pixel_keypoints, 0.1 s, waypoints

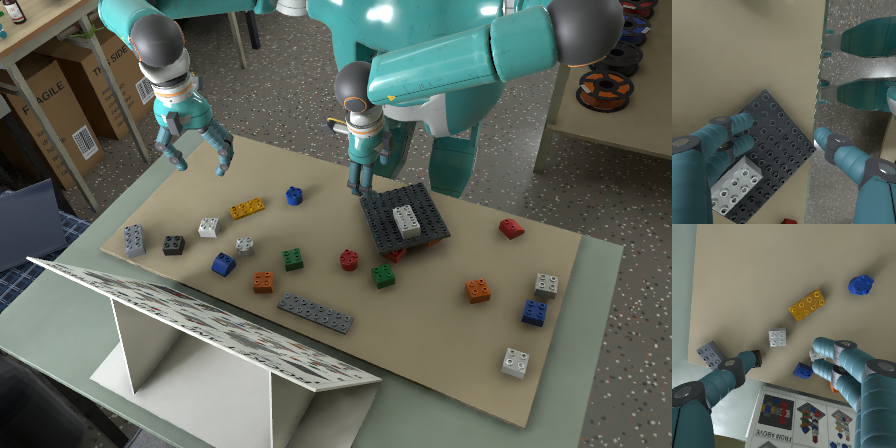R -233 -105 957, 8 66 75, 99 4 -14, 54, tips 0 -36 146, 12 35 146, -12 35 146. L 73 -91 1009, 17 46 87, 45 -82 35, 57, tips 0 38 146, 12 -37 146, -12 -37 146. Base. Camera 784, -8 -66 -75

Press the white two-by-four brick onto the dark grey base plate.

R345324500343408501387409500t500500500i500500500m500500500 L531353489550397485530440488t500496500i500503500m500503500 B500500500
